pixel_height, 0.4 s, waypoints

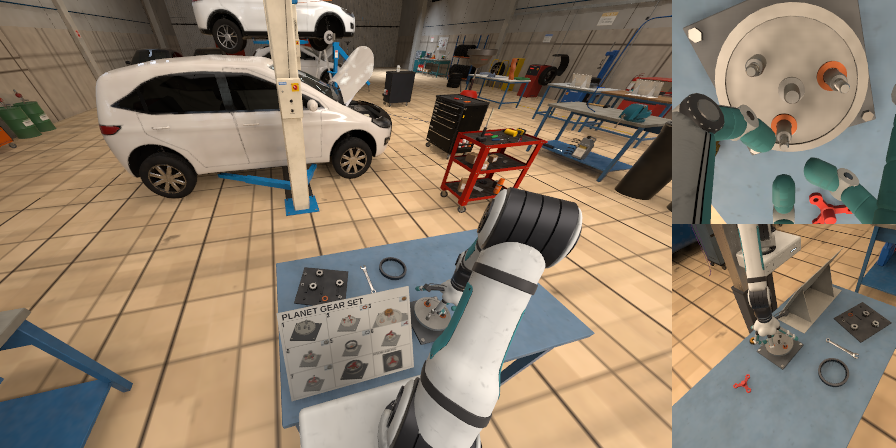R 416 786 463, 0 100 0, 87 0 49, 31, tips 0 -24 133, 112 -37 129, 14 19 132, -14 19 133, -109 -35 133. Base. Camera 883, 0 63 78, 100 0 0

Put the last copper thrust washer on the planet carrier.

R410290099500453501501i500500500m500500500r500500500l496499496 B500500500
